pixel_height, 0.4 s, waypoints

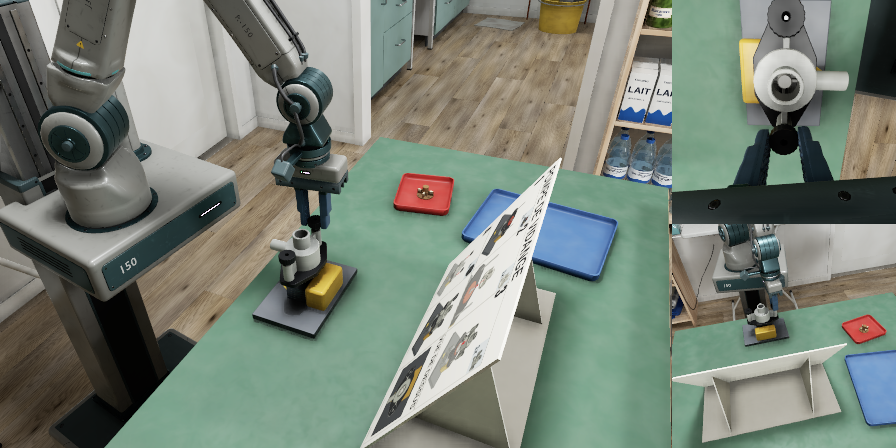R -59 536 759, 0 100 0, -94 0 33, 26. Camera 674, -3 59 81, 100 4 0

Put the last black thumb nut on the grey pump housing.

R314219137499537501474
